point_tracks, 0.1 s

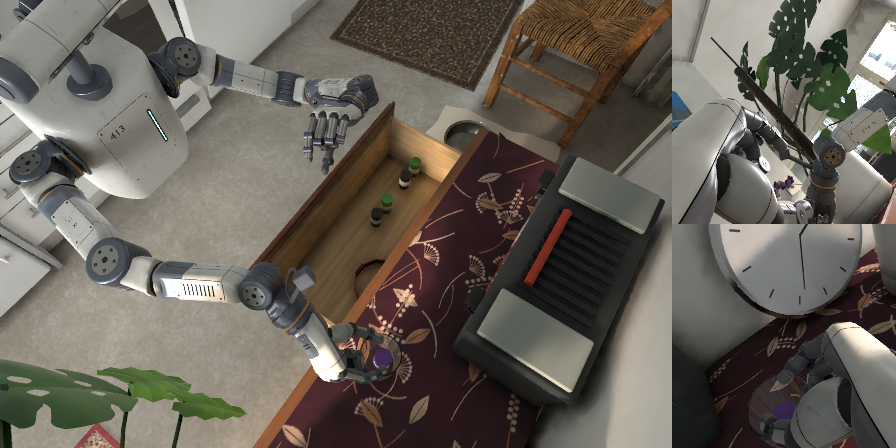R 68 214 708, 87 16 46, 7 89 -45, 19, tips 16 22 124, 15 70 125, 6 44 67, -10 42 59, -22 40 53. L -35 -117 816, -19 97 -14, 39 21 90, 33, tips 15 -13 124, 15 -80 125, 6 -44 74, -10 -40 66, -21 -39 60. Camera 1053, -3 -45 -89
0: (310.9, 352.5, 0.653)
1: (375.5, 341.8, 0.717)
2: (378.3, 366.5, 0.700)
3: (0.016, 0.022, 0.124)
4: (0.015, 0.070, 0.125)
5: (0.006, 0.044, 0.067)
6: (-0.010, 0.042, 0.059)
7: (-0.022, 0.040, 0.053)
10: (329.2, 101.5, 0.833)
11: (322.6, 165.4, 0.840)
12: (310.4, 155.7, 0.792)
13: (0.015, -0.013, 0.124)
14: (0.015, -0.080, 0.125)
15: (0.006, -0.044, 0.074)
16: (-0.010, -0.040, 0.066)
17: (-0.021, -0.039, 0.060)

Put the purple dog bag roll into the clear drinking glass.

0: (310.9, 352.5, 0.653)
1: (375.5, 341.6, 0.717)
2: (378.3, 366.6, 0.699)
3: (0.015, 0.023, 0.124)
4: (0.015, 0.071, 0.125)
5: (0.006, 0.044, 0.072)
6: (-0.010, 0.041, 0.064)
7: (-0.021, 0.040, 0.057)
10: (329.2, 101.5, 0.833)
11: (322.6, 165.4, 0.840)
12: (310.3, 155.7, 0.792)
16: (-0.010, -0.041, 0.066)
